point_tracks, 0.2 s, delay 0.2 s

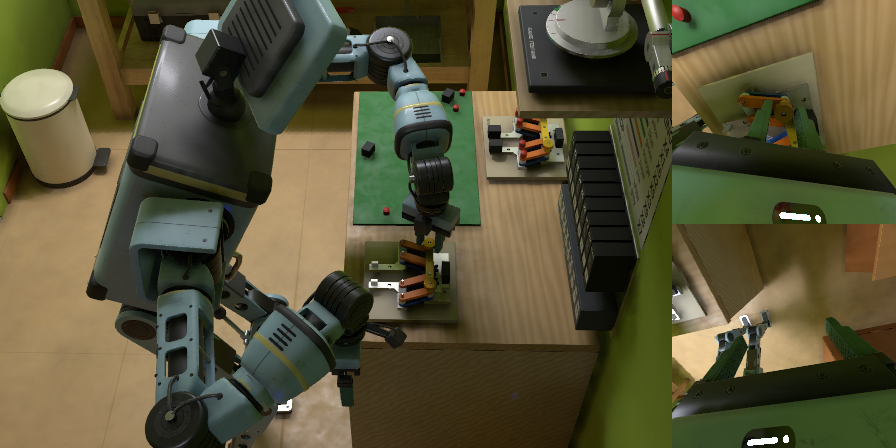R 23 252 1544, 5 64 76, -5 77 -64, 110. L 199 40 1901, 5 64 77, 85 38 -37, 32. Base. Camera 1563, -5 -64 -76
0: (345.2, 330.2, 1.452)
1: (349.7, 336.7, 1.585)
2: (346.4, 402.1, 1.502)
10: (430.3, 204.7, 1.809)
11: (439.5, 246.5, 1.891)
12: (417.7, 237.0, 1.910)
base: (0.000, 0.000, 0.000)

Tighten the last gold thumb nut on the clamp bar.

0: (345.1, 330.2, 1.452)
1: (349.7, 336.7, 1.585)
2: (346.4, 402.2, 1.502)
10: (430.5, 204.5, 1.808)
11: (439.8, 238.1, 1.905)
12: (417.2, 245.2, 1.895)
